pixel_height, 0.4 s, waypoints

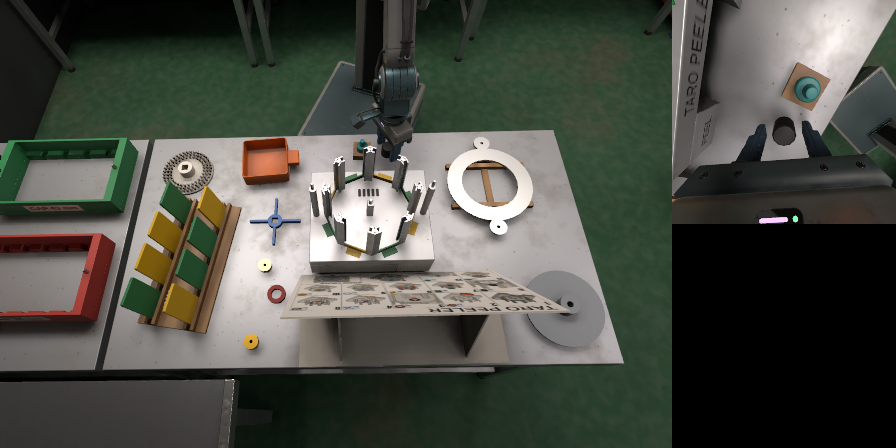R 108 826 603, 0 100 0, -46 0 89, 50. Base. Camera 848, -2 90 43, 100 3 0

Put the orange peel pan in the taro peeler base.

R387147023500499500450 B500500500
